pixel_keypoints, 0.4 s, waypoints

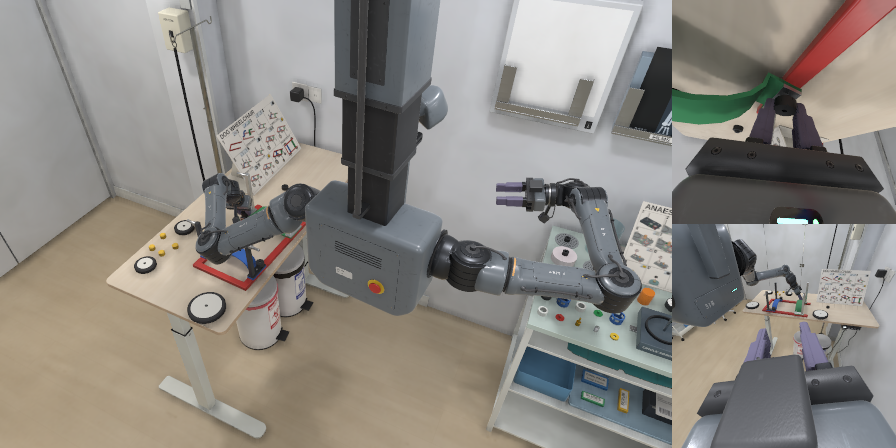R 496 -90 1501, -96 -3 26, 19 -76 62, 44. L -372 -53 2025, 7 32 94, -99 -8 10, 28. Base. Camera 2228, -1 -75 -66

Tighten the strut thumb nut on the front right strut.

R704455500 L392458509407477504411483496 B500500500
